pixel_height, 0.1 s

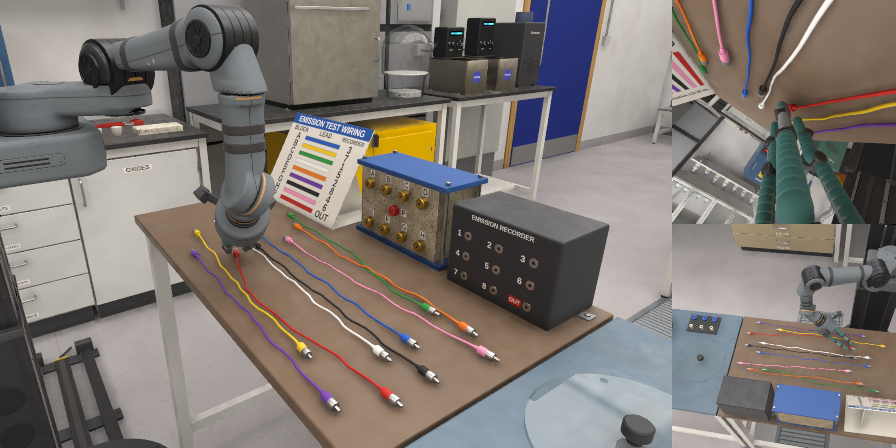R -220 435 973, -25 64 72, 21 77 -61, 28. Base. Camera 473, 0 37 93, 100 0 0

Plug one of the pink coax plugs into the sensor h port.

R236239050500500500500 B500500500
